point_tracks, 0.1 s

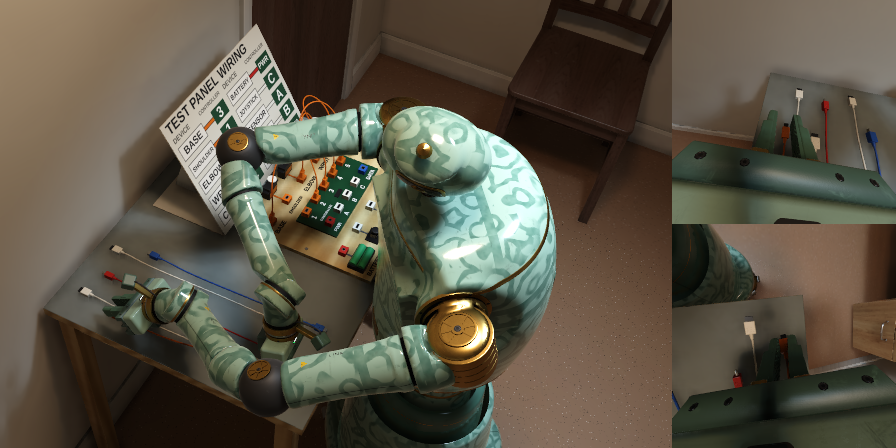R -98 303 1554, 1 85 52, -28 50 -82, 12. L -444 165 1617, -80 6 60, 43 -64 64, 20. Base. Camera 1433, 9 -65 -76
0: (281.2, 331.3, 1.491)
1: (286.7, 374.7, 1.567)
2: (281.2, 385.6, 1.541)
10: (152.9, 305.0, 1.545)
11: (119.3, 298.1, 1.630)
12: (107.3, 312.2, 1.605)
base: (0.000, 0.000, 0.000)

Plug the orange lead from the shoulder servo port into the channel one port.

0: (284.3, 330.8, 1.489)
1: (286.3, 375.8, 1.561)
2: (283.0, 382.7, 1.544)
10: (156.2, 304.4, 1.568)
11: (122.8, 297.7, 1.653)
12: (111.0, 311.5, 1.628)
